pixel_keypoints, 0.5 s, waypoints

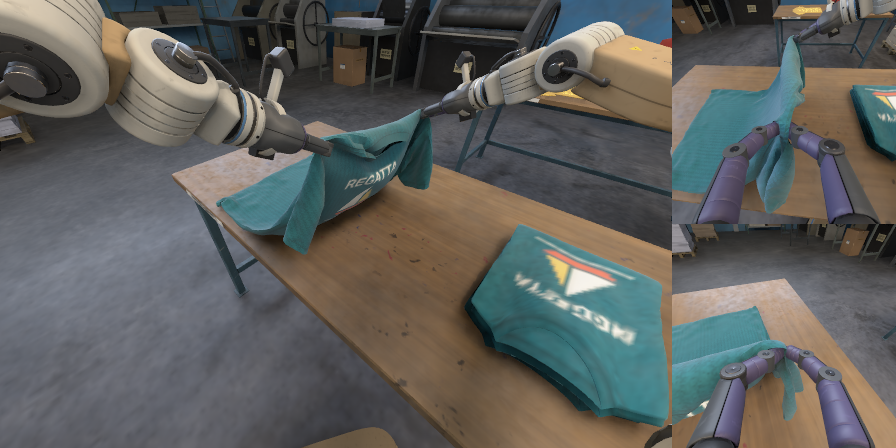R 231 -277 635, -36 -14 92, 91 -28 31, 0, tips 0 -7 146, 0 8 149. L -25 -127 414, 51 -7 86, 80 40 -45, 0, tips 0 5 147, 0 -9 148. Base. Head -14 42. Camera 496, 0 -74 -67

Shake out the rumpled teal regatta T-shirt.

R635355540593371535600370534t500526484i500459472 L451379497504404501495400500t500473484i500539474 B500500500
